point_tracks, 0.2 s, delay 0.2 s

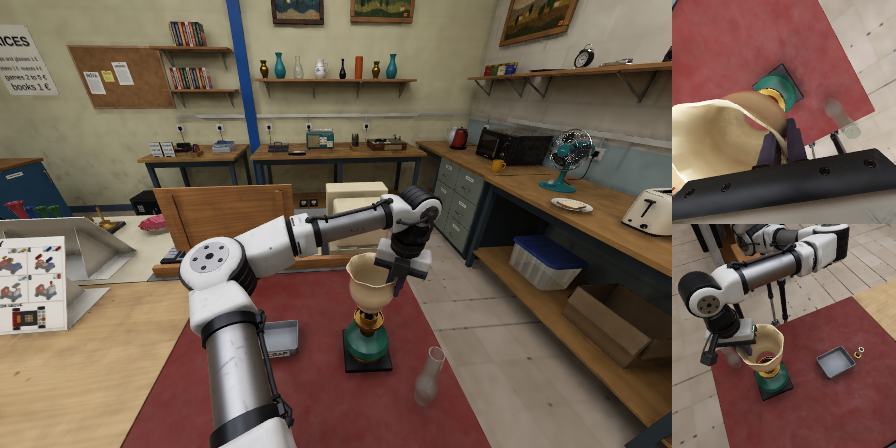R 135 156 574, -10 85 52, 94 25 -23, 9. Base. Camera 1496, 0 -87 -49
0: (404.1, 248.3, 0.512)
1: (385.4, 286.5, 0.577)
2: (397.5, 290.3, 0.571)
base: (0.000, 0.000, 0.000)

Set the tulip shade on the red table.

0: (401.6, 249.1, 0.507)
1: (383.5, 287.6, 0.572)
2: (394.5, 291.1, 0.566)
